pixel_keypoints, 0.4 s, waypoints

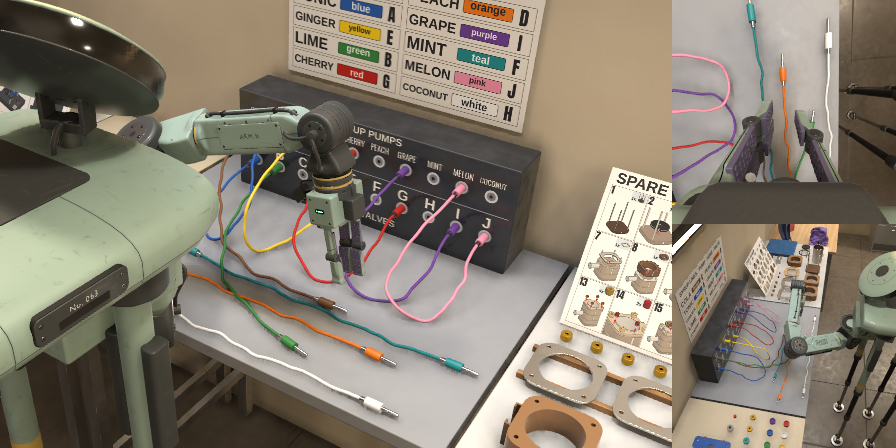R 15 74 1344, 13 91 40, -61 39 -69, 28. Base. Camera 923, 4 -85 -52

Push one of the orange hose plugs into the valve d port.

R524536507541621507523642507 B500500500
